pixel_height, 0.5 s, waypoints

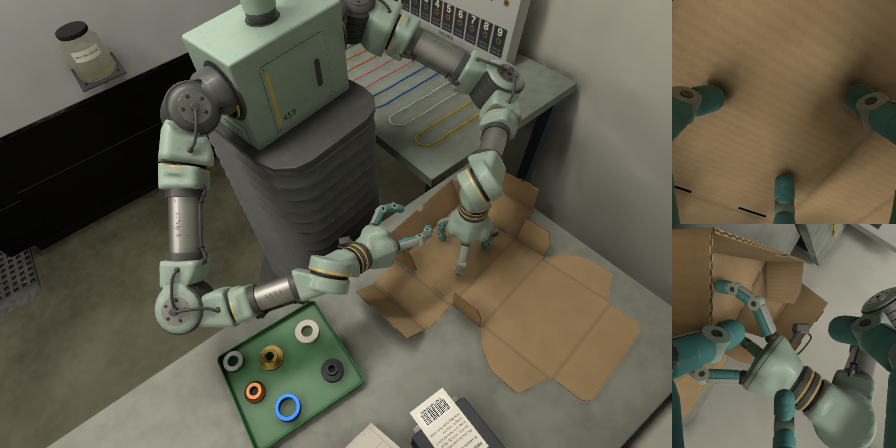R 77 732 512, 70 34 63, 25 -94 23, 70, tips 0 -40 146, 39 22 147, -38 22 146. L 207 851 519, -1 100 0, 98 1 21, 96, tips 0 56 147, 48 -28 146, -48 -27 147. Base. Camera 869, -9 80 59, 99 12 0

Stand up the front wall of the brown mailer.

R418238121500500500507t500489501i500500500m500500500 L460251007501500499503t500499500i502499501m498498501 B500500500
